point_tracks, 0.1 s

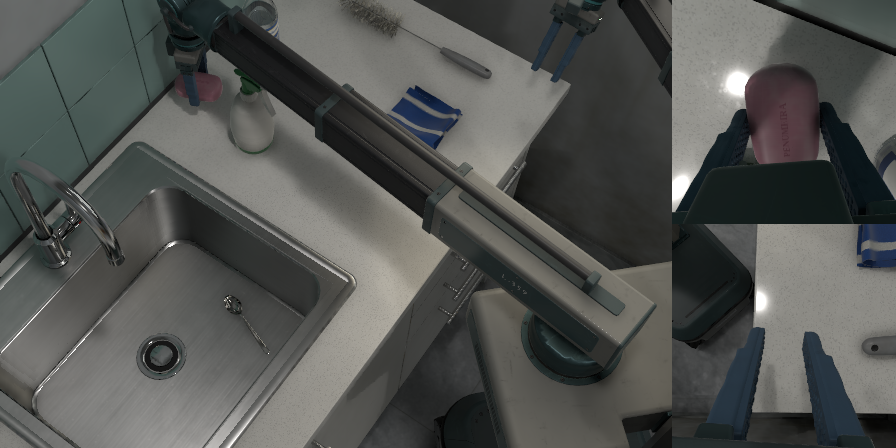R 385 -282 1796, -34 77 54, -78 -55 29, 30. L -254 -255 1818, -1 48 88, 18 -86 48, 53. Camera 2436, 1 -48 -87
0: (576.8, 10.6, 1.730)
1: (557.7, 75.8, 1.788)
2: (534.3, 61.9, 1.803)
10: (190.1, 43.7, 1.713)
11: (202.6, 69.7, 1.835)
12: (192.7, 101.2, 1.800)

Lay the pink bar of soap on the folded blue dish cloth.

0: (576.9, 10.6, 1.730)
1: (557.7, 75.8, 1.788)
2: (534.3, 61.9, 1.803)
10: (191.4, 43.4, 1.713)
11: (203.3, 71.5, 1.833)
12: (194.3, 98.7, 1.803)
